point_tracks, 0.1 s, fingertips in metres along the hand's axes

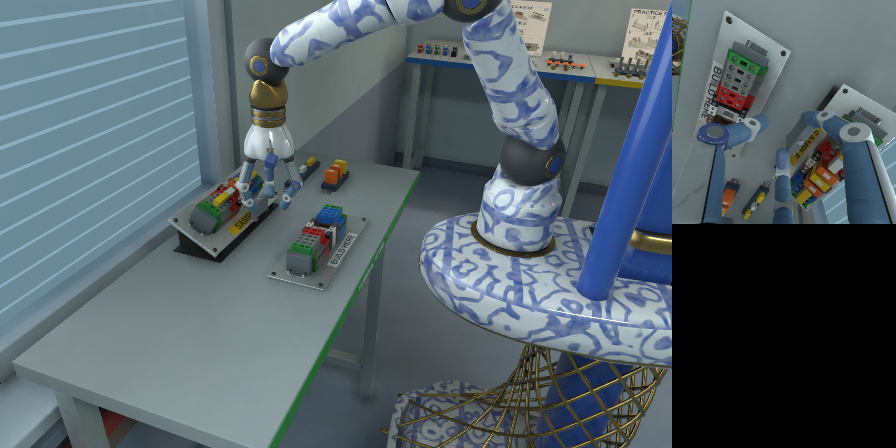R -123 -47 950, -5 86 50, -93 -22 29, 48, tips 0 -28 147, 30 16 148, -30 15 148. Base. Camera 551, 4 -87 -49
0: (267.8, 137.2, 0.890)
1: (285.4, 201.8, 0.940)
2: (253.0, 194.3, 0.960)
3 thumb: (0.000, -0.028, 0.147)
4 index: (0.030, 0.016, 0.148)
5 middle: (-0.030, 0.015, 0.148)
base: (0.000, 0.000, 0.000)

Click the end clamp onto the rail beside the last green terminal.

0: (279.9, 122.4, 0.898)
1: (294.7, 184.9, 0.956)
2: (267.0, 182.4, 0.960)
3 thumb: (0.000, -0.029, 0.147)
4 index: (0.024, 0.016, 0.148)
5 middle: (-0.024, 0.014, 0.147)
